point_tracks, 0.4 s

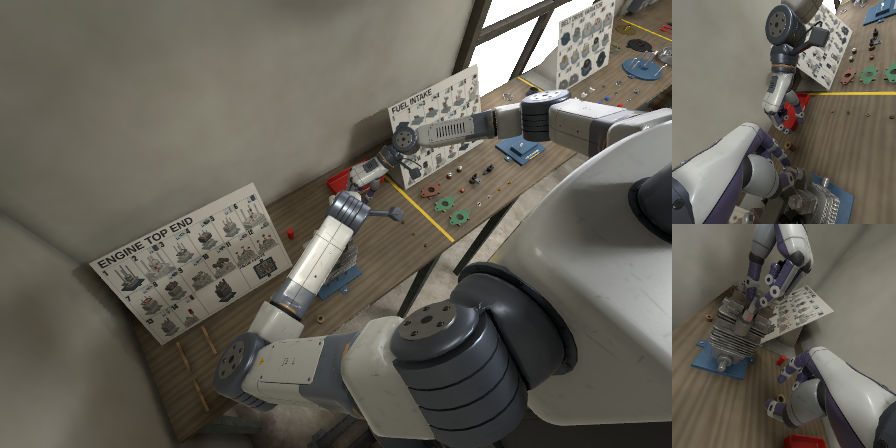R 66 -73 999, -19 65 74, -92 15 -36, 16, tips 23 25 125, 21 67 126, 7 44 74, -10 40 66, -21 39 60. L 40 -3 866, 0 54 84, -3 84 -54, 0, tips 16 -35 125, 16 -55 125, 7 -45 67, -10 -41 60, -21 -40 54. Base. Camera 950, 0 -54 -84
0: (367.1, 168.4, 0.910)
1: (362.2, 198.2, 1.005)
2: (351.6, 199.7, 0.992)
3: (0.023, 0.025, 0.125)
4: (0.021, 0.067, 0.126)
5: (0.007, 0.044, 0.074)
6: (-0.010, 0.040, 0.066)
7: (-0.021, 0.039, 0.060)
10: (352.1, 193.6, 0.765)
11: (350.1, 225.0, 0.860)
12: (350.1, 218.5, 0.871)
13: (0.016, -0.035, 0.125)
14: (0.016, -0.055, 0.125)
15: (0.007, -0.045, 0.067)
16: (-0.010, -0.041, 0.060)
17: (-0.021, -0.040, 0.054)
base: (0.000, 0.000, 0.000)

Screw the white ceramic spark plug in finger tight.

0: (366.9, 168.4, 0.910)
1: (362.0, 198.2, 1.006)
2: (351.5, 199.6, 0.993)
6: (-0.010, 0.040, 0.065)
10: (351.9, 193.6, 0.766)
11: (347.1, 224.1, 0.863)
12: (352.8, 219.8, 0.870)
13: (0.014, -0.041, 0.123)
14: (0.017, -0.052, 0.124)
17: (-0.021, -0.040, 0.055)
